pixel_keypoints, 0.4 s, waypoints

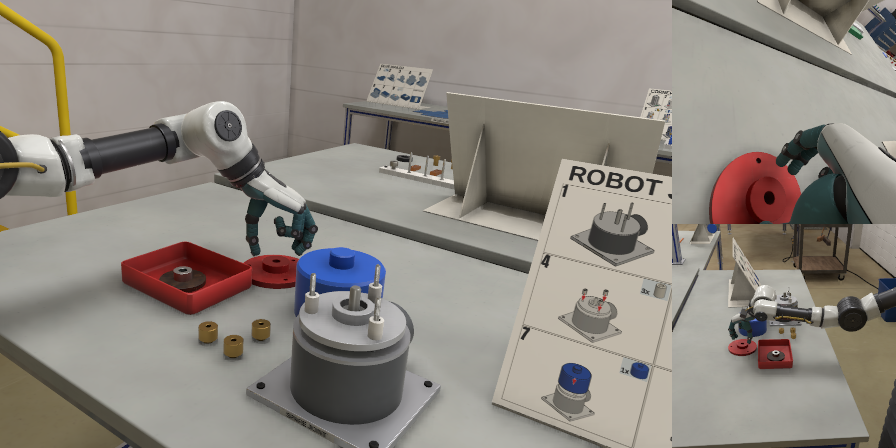R -97 37 893, -8 94 33, 94 -4 35, 55, tips 15 12 124, 24 82 125, 6 82 125, -10 41 66, -22 39 59. Base. Camera 387, 8 -94 -33

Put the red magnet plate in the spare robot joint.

R443448506416554505463549507t500500500i500500500m500500500r500500500l500500499 B500500500
